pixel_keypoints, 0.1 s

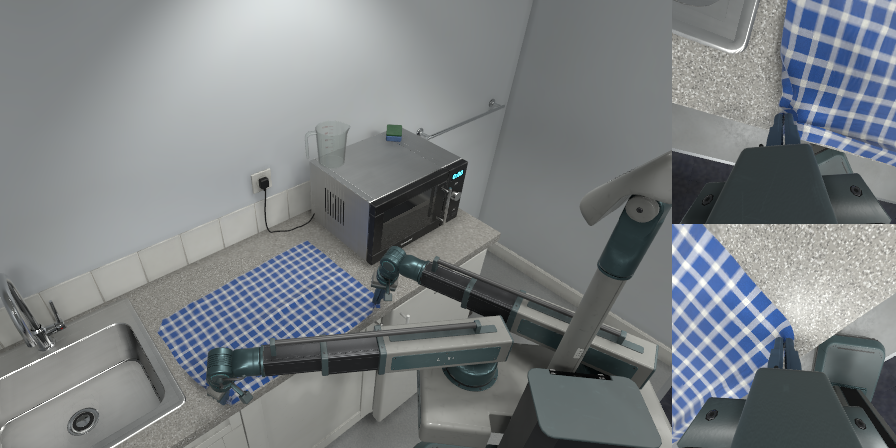R 140 262 1564, -15 64 75, 98 20 3, 2. L -314 491 1273, -15 64 76, 47 -63 62, 2. Camera 2107, 0 -78 -62

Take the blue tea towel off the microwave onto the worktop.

R545581503533609503542612503 L384733503389750505382764501
